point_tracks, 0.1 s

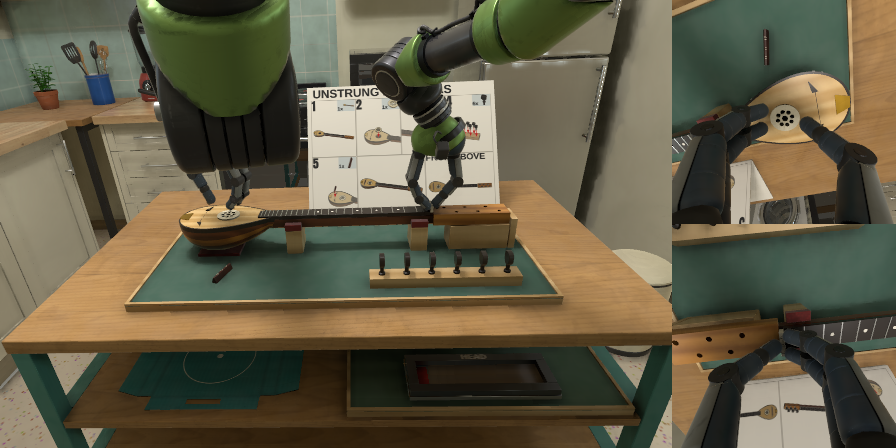R 172 -44 775, -2 90 44, -100 -3 2, 1, tips 0 -11 145, 12 7 147, -12 7 147. L -206 -48 767, 5 90 44, -92 -13 37, 34, tips 0 26 145, 12 -25 146, -12 -25 147. Base. Camera 1289, -5 -90 -44
0: (437.5, 133.7, 0.721)
1: (435.1, 199.0, 0.774)
2: (423.6, 198.6, 0.775)
3: (0.000, -0.011, 0.145)
4: (0.012, 0.007, 0.147)
5: (-0.012, 0.007, 0.147)
10: (209.2, 130.5, 0.715)
11: (208.8, 194.9, 0.777)
12: (233.3, 198.2, 0.757)
13: (0.000, 0.026, 0.145)
14: (0.012, -0.025, 0.146)
15: (-0.012, -0.025, 0.147)
base: (0.000, 0.000, 0.000)

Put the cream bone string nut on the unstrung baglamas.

0: (437.5, 133.9, 0.721)
1: (434.9, 199.1, 0.774)
2: (423.9, 198.8, 0.775)
3: (0.000, -0.008, 0.144)
4: (0.012, 0.005, 0.146)
5: (-0.012, 0.005, 0.146)
10: (209.3, 130.5, 0.715)
11: (208.9, 194.9, 0.777)
12: (233.3, 198.2, 0.757)
